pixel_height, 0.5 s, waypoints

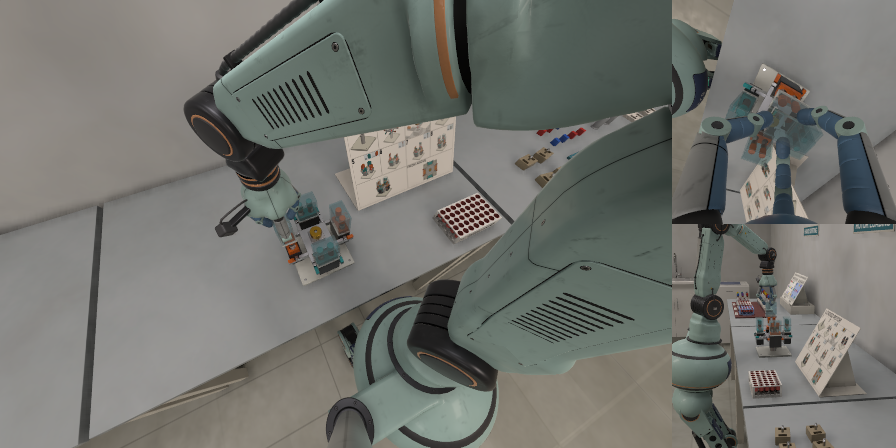R -115 410 236, -1 100 3, -42 -3 91, 33, tips 0 -23 144, 23 12 145, -22 12 145. Base. Camera 665, 0 87 50, 100 0 0

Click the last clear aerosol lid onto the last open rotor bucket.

R283227228500500500485t500523488i464483476m537484475 B499500500
